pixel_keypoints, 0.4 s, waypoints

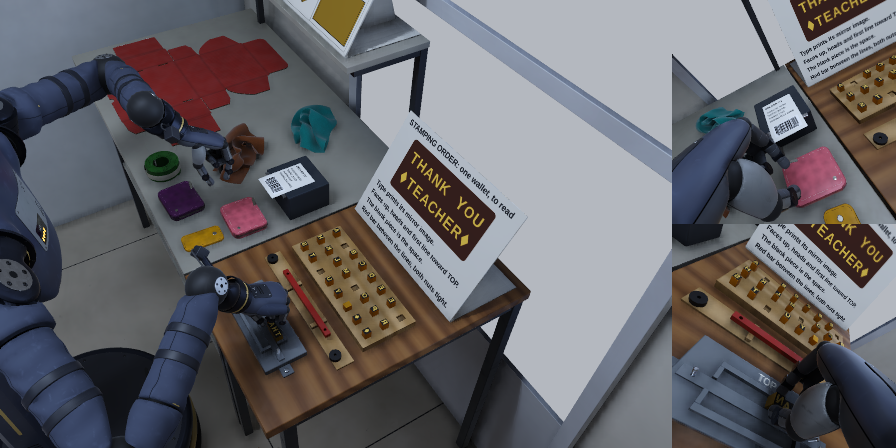R -133 190 1216, 2 67 74, 88 -37 31, 3, tips 15 33 124, 16 58 125, 7 45 63, -10 43 56, -22 42 51. L -264 -105 1354, 12 81 57, -87 36 -34, 11, tips 15 -28 124, 15 -65 125, 6 -44 74, -10 -40 66, -22 -39 59. Camera 1061, 0 -68 -73

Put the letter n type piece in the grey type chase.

R427589502430643503438638501t501509497i501491497m500500500r500500500l500500500 L369357500375432499391424501t500500500i500499500m500500500r500500499l500500500
